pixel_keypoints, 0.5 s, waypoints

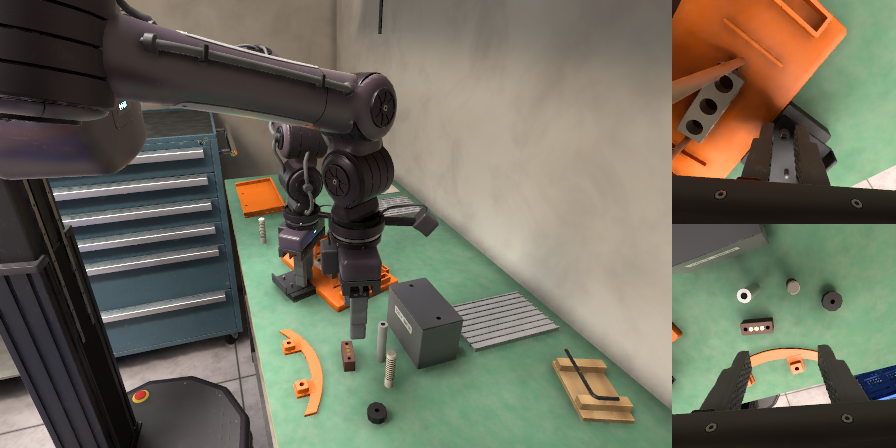R 26 125 575, 0 89 46, 9 46 -88, 59. L -63 106 824, 0 89 46, -37 43 -82, 17. Base. Camera 1329, 0 -89 -46

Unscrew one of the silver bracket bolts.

R519520500 L466498499460582505476571493 B500500500
